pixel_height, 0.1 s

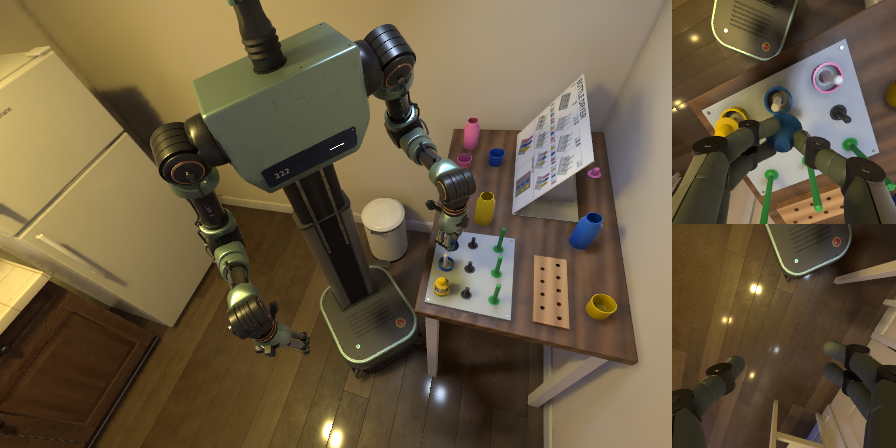R -327 837 266, 0 100 0, 100 0 8, 72, tips 0 -45 146, 12 44 146, -12 44 146. L 149 840 544, 0 100 0, 74 0 67, 11, tips 0 16 145, 12 -12 147, -12 -13 147. Base. Camera 994, -18 77 61, 97 23 0

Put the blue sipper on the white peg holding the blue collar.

R287349157500500500501t500500500i500500500m500500500 L449242144500500500489t500490496i500508497m500509497 B500500500
